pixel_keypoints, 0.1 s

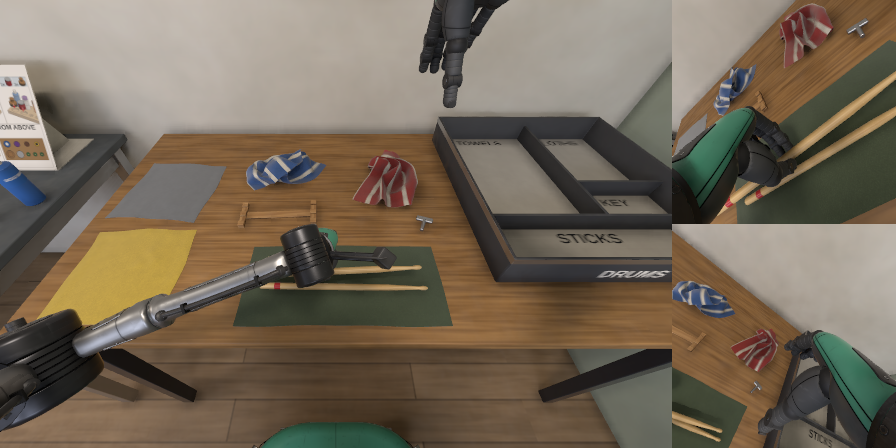R 138 -197 365, 0 67 74, 0 -74 67, 96, tips 15 -12 123, 21 106 124, 4 106 125, -13 107 122, -28 104 102. L -18 91 551, -1 67 75, -4 75 -67, 9, tips 15 -33 124, 21 -58 126, 4 -57 125, -13 -55 122, -28 -53 109. Base. Head 0 43. Camera 535, 0 -67 -74

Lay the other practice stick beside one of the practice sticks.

R633117501 L496525486496586492496574482t499488496i500507498m500502499r500501500l500499500 B500500500
